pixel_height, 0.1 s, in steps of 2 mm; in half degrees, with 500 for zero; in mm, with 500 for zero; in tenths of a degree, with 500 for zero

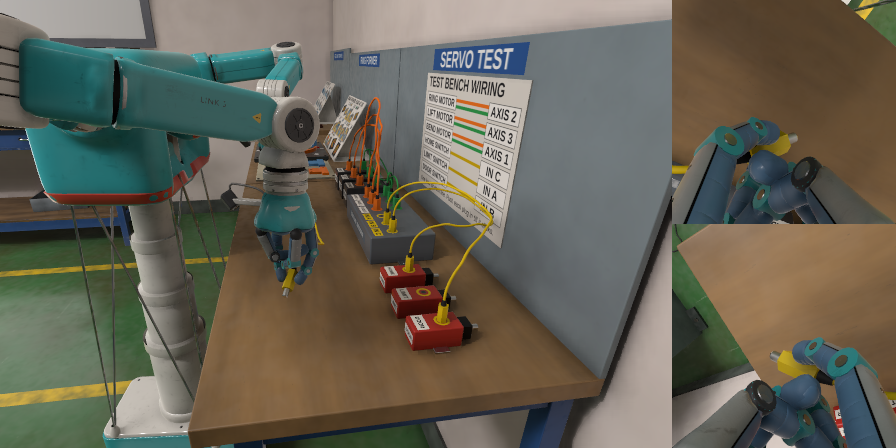R -71 286 479, -3 99 -12, 88 8 47, 0, tips 0 26 79, 17 0 126, 0 19 126, 16 0 92. L -163 288 1011, -3 100 2, -100 -3 6, 0, tips 0 -26 79, 14 0 124, 0 -21 126, 15 0 93. Base. Camera 1256, 0 39 92, 100 0 0

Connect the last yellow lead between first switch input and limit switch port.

R296270488509509495500t500497507i491500497m500490496r505500490 L281173488494489492500t500503506i495498498m501512496r503500491 B500500500
